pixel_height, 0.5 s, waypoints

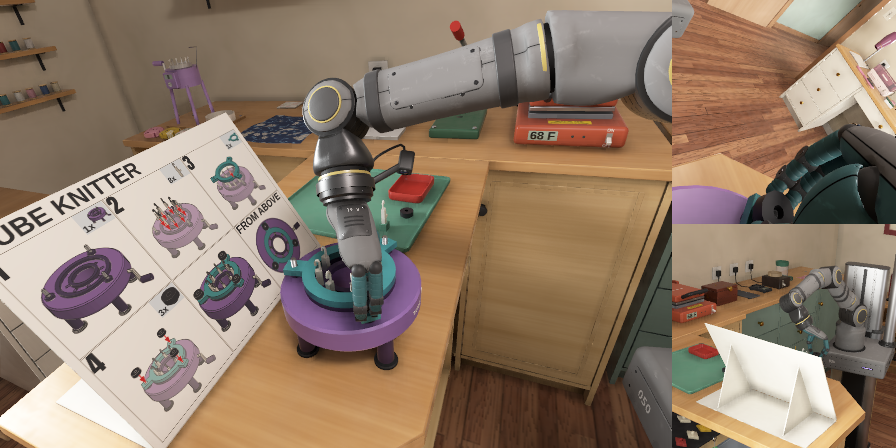R 4 306 329, 0 100 -1, 3 -1 -100, 19, tips 15 22 104, 18 54 105, 3 54 105. Base. Camera 425, -6 52 85, 99 11 0

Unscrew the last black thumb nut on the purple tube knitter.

R366299119501501500510t500494500i500507500m500507500
